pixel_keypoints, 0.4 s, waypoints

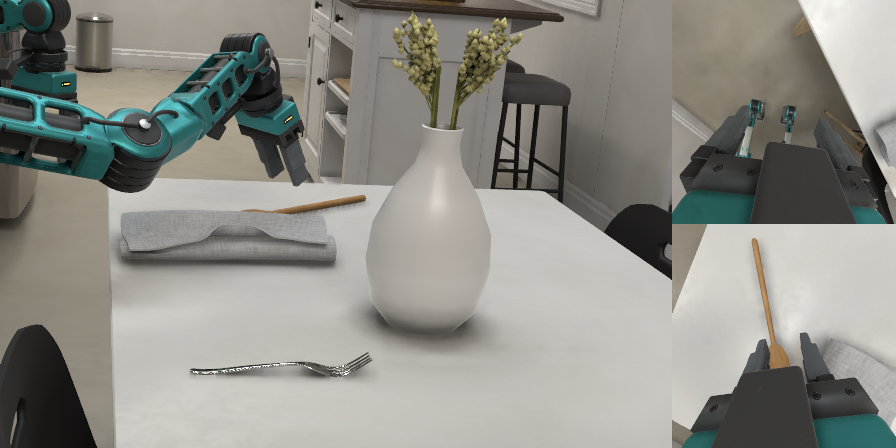R -76 -82 1733, 26 78 57, 71 25 -66, 45. L -455 -118 1741, -8 96 28, 82 22 -53, 94. Camera 1232, 8 -96 -27

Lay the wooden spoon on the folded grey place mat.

R435348533443435531471449532 L209271500
